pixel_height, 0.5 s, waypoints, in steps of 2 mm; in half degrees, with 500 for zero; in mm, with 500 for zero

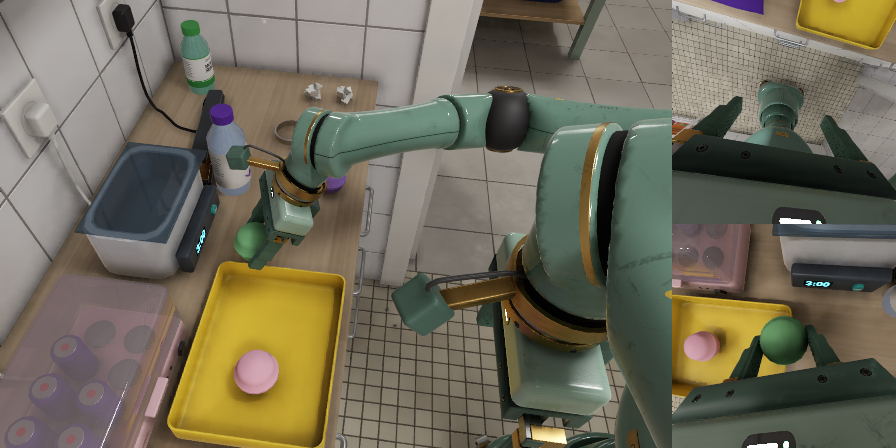R -101 581 442, -49 87 -9, -20 -1 98, 58. L 139 373 151, 0 100 0, 12 0 99, 110. Camera 1527, 2 77 64, 100 -3 0

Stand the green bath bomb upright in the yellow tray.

R267291461500534500486 L497381577500500500500
